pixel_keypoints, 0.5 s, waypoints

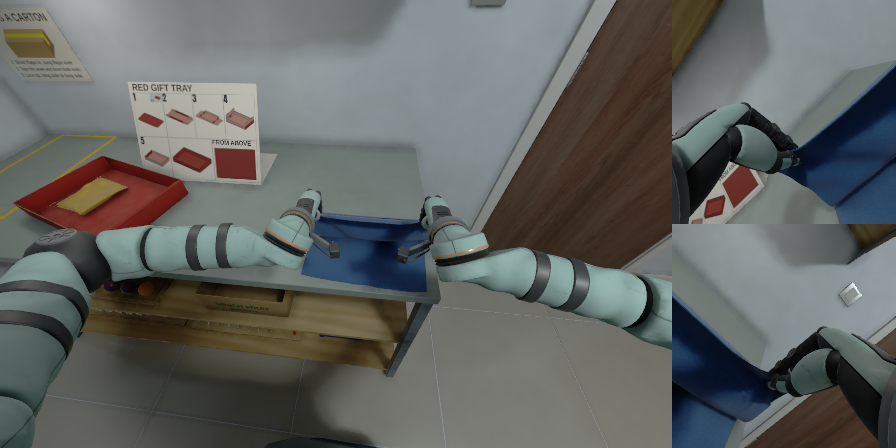R 197 -11 569, 9 20 98, 10 -98 19, 0, tips 13 30 106, 18 40 105, 3 39 106. L -44 -29 602, 10 19 98, -10 98 -18, 0, tips 13 -30 105, 18 -42 105, 4 -42 106. Base. Head 8 36. Camera 1311, -3 -68 -73

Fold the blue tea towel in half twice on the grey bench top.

R601506502585524504585511502t501517494i498490496m501495498 L469490503479509504480497503t501484494i499509496m500506497 B500500500
